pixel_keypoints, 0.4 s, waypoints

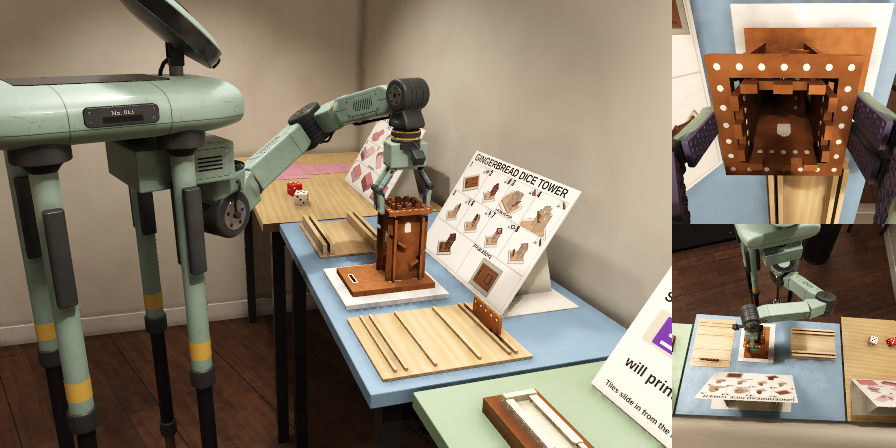R 150 -40 1241, 0 94 33, -97 8 -24, 99. Base. Camera 1418, 1 -95 -32

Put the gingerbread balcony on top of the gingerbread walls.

R568402503589476502543482504 B500500500
